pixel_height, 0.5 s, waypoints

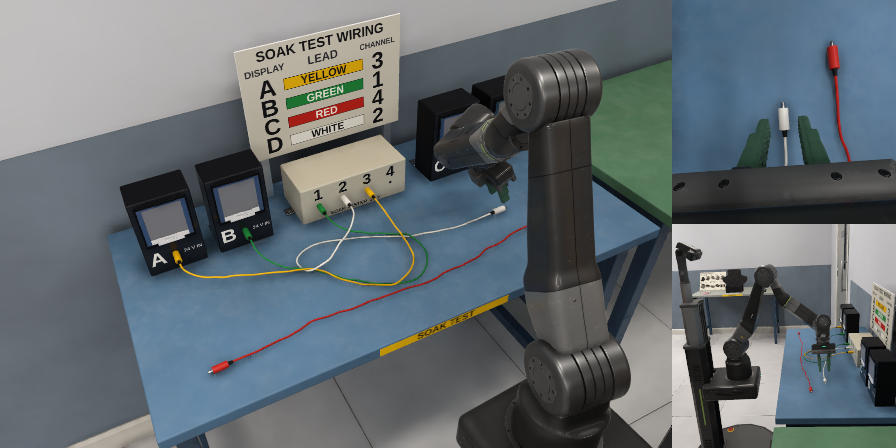R 333 816 1047, 36 91 19, 47 0 -89, 30. Base. Camera 881, -3 65 76, 100 5 0

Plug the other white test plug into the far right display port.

R497207015500502500500 B500500500
